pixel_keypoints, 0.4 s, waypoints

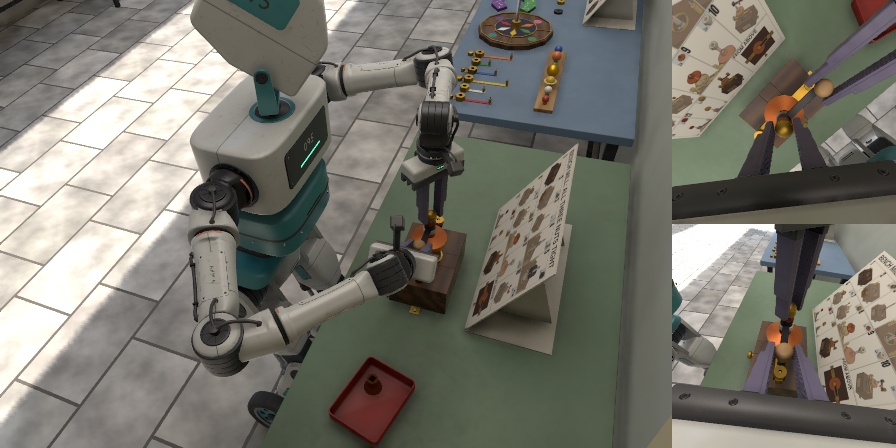R 181 50 1191, 36 -15 92, 92 22 -33, 29. L 213 -23 1229, 9 70 71, -86 41 -30, 31. Base. Camera 1093, -8 -70 -71

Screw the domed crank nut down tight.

R568550500 L595424501582492501604477502 B500500500
